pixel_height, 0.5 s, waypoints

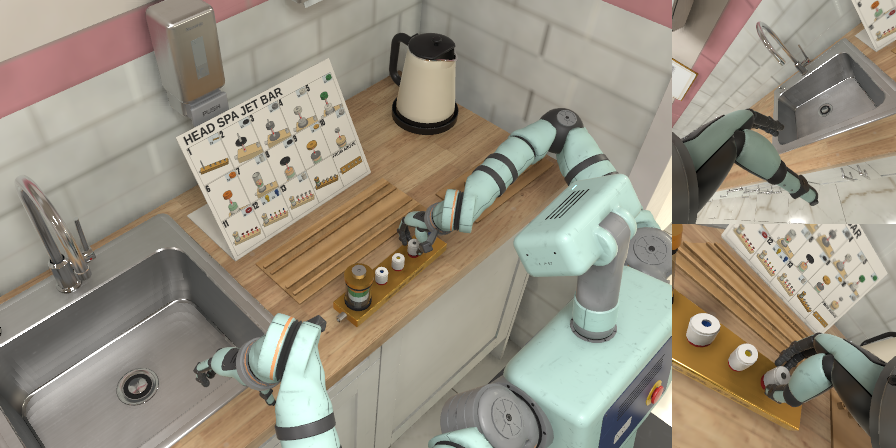R 156 1062 925, 1 100 -1, -58 1 81, 27, tips 13 21 104, 21 59 105, 5 61 105. L -148 846 469, -1 100 0, 93 1 -38, 81, tips 13 10 103, 18 -89 104, 3 -90 105. Base. Camera 1118, -1 73 68, 100 1 0

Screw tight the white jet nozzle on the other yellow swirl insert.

R414244057500378501505t500497500i499502500m500500500 L238386272500500500500 B500500500
